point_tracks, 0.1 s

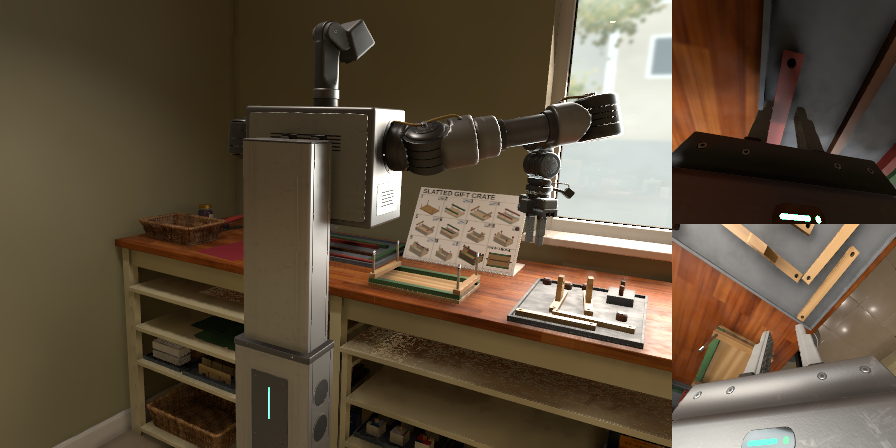R 552 43 1462, -3 98 19, 27 19 -94, 33. L -49 97 2030, -3 98 19, 58 -14 80, 31. Base. Camera 515, 3 -98 -19
0: (537.3, 195.8, 1.440)
1: (527.0, 236.5, 1.487)
2: (539.0, 240.6, 1.437)
10: (322.9, 217.7, 2.007)
11: (326.2, 247.0, 2.051)
12: (318.3, 249.4, 2.010)
base: (0.000, 0.000, 0.000)

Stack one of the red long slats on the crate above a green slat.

0: (537.1, 195.7, 1.439)
1: (526.9, 236.4, 1.487)
2: (538.8, 240.5, 1.437)
10: (322.6, 219.3, 2.009)
11: (325.8, 248.5, 2.053)
12: (318.0, 250.9, 2.012)
